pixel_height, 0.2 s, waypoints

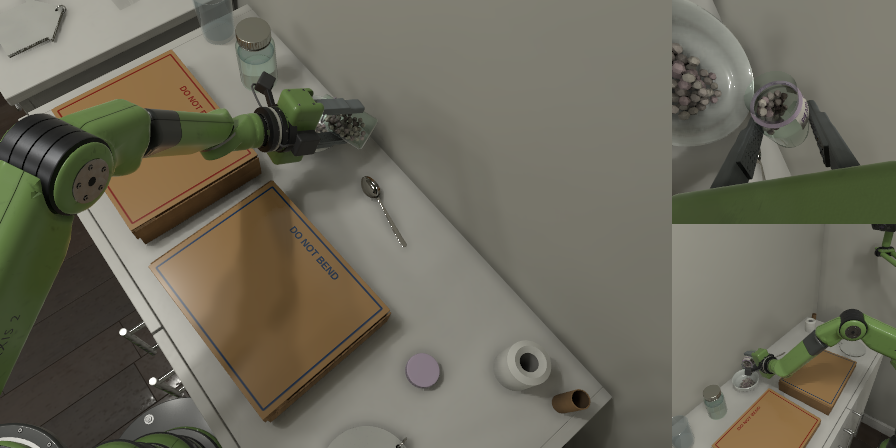R 52 676 494, 80 42 42, 33 -90 28, 54. Camera 758, 4 91 42, 100 -4 0

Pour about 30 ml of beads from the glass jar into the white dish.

R353125081509504515490
